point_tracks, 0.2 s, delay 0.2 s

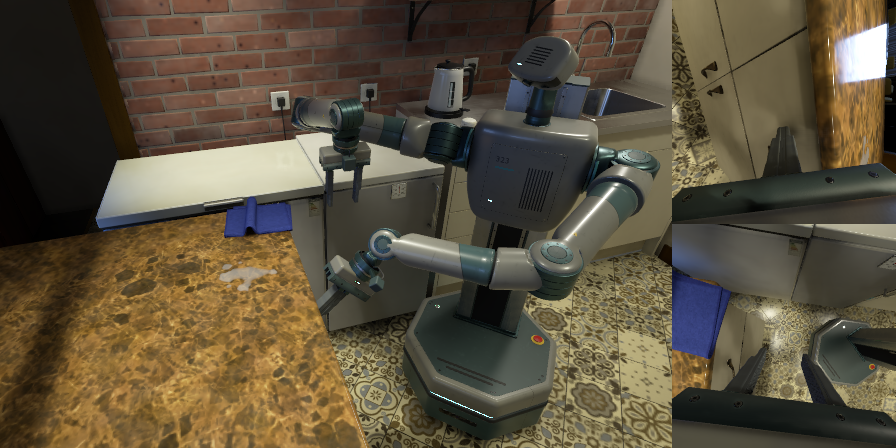R 19 -71 1155, -3 76 65, 96 -17 24, 64. L -61 227 973, -68 70 21, -68 -49 -55, 0. Camera 859, -1 -84 -55
0: (343.5, 162.0, 1.077)
1: (327.5, 200.3, 1.145)
2: (355.7, 195.8, 1.165)
10: (344.0, 284.0, 0.947)
11: (306.8, 316.0, 0.967)
12: (312.7, 319.0, 0.978)

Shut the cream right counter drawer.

0: (343.5, 162.1, 1.077)
1: (327.5, 200.3, 1.145)
2: (355.7, 195.8, 1.165)
10: (361.3, 276.7, 0.952)
11: (320.9, 307.1, 0.966)
12: (332.6, 313.3, 0.988)
